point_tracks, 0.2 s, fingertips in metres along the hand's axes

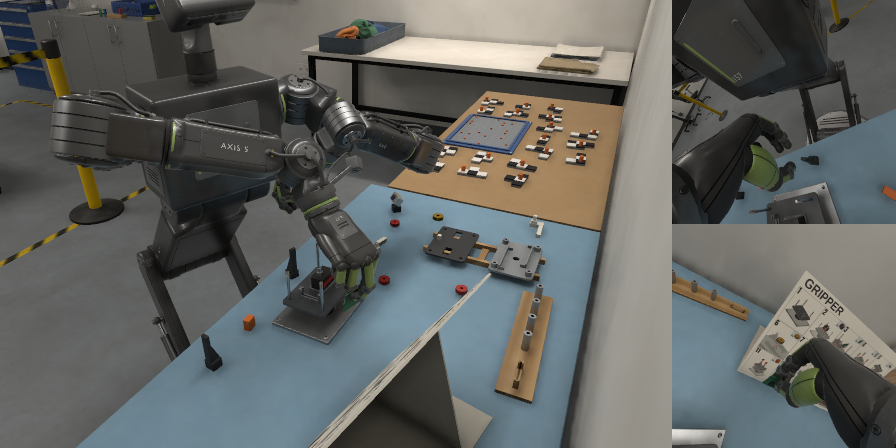R 31 107 816, 2 87 49, 69 34 -64, 0, tips 15 40 123, 24 50 125, 7 52 124, -10 43 56, -22 41 51. L -75 -34 1058, 2 87 50, 94 15 -30, 21, tips 15 -31 122, 23 -66 124, 6 -68 124, -10 -40 65, -21 -40 59. Base. Camera 673, -2 -87 -50
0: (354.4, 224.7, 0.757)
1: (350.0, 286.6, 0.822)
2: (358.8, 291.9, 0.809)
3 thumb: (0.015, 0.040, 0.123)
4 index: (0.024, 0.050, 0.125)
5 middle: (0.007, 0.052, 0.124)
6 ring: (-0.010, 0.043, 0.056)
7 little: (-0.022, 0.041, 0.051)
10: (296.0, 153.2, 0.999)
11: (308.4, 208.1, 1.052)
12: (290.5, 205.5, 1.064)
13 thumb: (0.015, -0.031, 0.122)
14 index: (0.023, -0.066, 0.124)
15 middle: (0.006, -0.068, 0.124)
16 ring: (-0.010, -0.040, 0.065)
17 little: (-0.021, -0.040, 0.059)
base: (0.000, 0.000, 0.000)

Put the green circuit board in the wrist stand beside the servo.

0: (346.4, 208.6, 0.763)
1: (342.4, 271.7, 0.828)
2: (352.8, 275.5, 0.818)
3 thumb: (0.023, 0.079, 0.099)
4 index: (0.016, 0.027, 0.112)
5 middle: (0.005, 0.034, 0.113)
6 ring: (-0.010, 0.042, 0.056)
7 little: (-0.021, 0.041, 0.051)
10: (321.1, 149.7, 0.996)
11: (334.9, 204.3, 1.052)
12: (311.5, 202.9, 1.059)
13 thumb: (0.015, -0.024, 0.125)
14 index: (0.024, -0.069, 0.125)
15 middle: (0.006, -0.070, 0.126)
16 ring: (-0.010, -0.040, 0.066)
17 little: (-0.021, -0.039, 0.059)
